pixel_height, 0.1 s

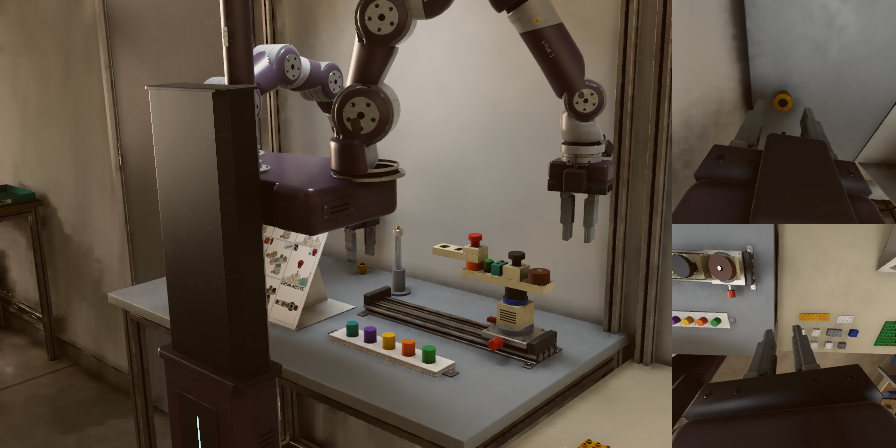R 394 341 1244, 0 100 0, 85 0 -53, 25. L 46 566 1942, 0 100 0, -77 0 -64, 53. Base. Camera 623, -1 24 97, 100 3 0

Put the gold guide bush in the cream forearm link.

R577232282 L362258042500500500498 B500500500
